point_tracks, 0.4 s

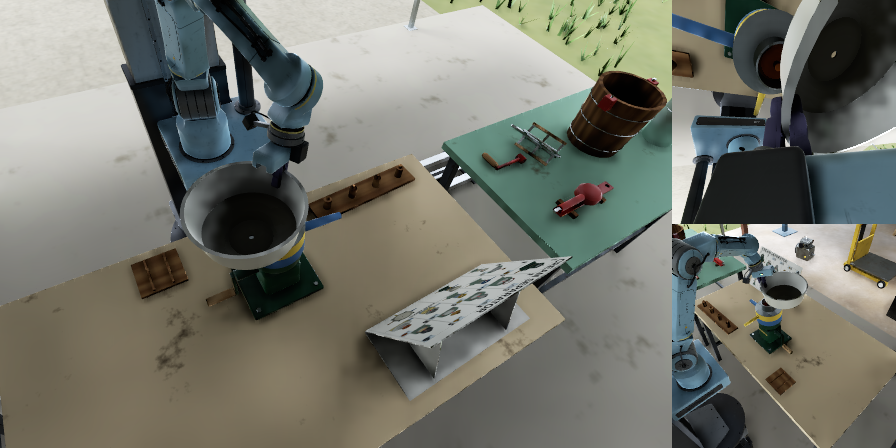R -114 -90 794, -21 77 60, -40 49 -78, 5. Base. Camera 973, 9 -59 -80
0: (286.6, 122.9, 0.723)
1: (281.3, 175.7, 0.804)
2: (274.9, 180.7, 0.784)
base: (0.000, 0.000, 0.000)

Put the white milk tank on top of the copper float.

0: (306.4, 99.7, 0.761)
1: (298.1, 152.7, 0.840)
2: (293.3, 156.0, 0.824)
